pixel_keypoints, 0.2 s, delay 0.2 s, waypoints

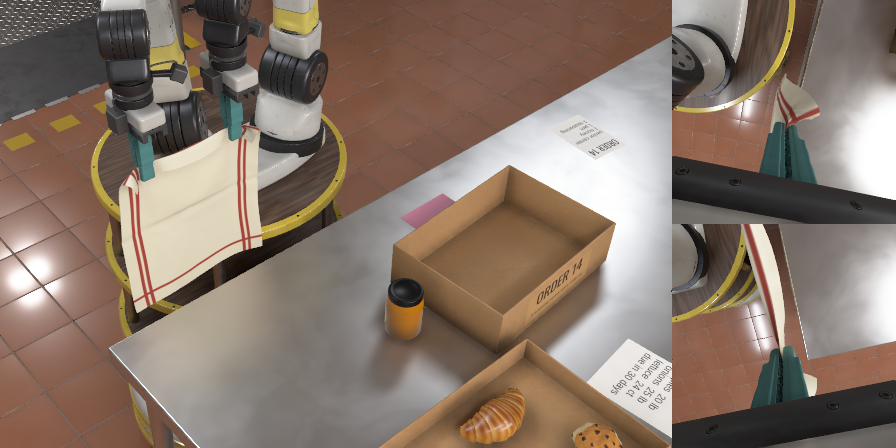R -324 -90 1589, -1 76 65, 65 50 -57, 2. L -185 -167 1683, -2 75 66, 65 51 -56, 2. Camera 1281, 1 -76 -65

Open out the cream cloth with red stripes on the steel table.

R301332500308416499313423501 L393275500399363501394357499
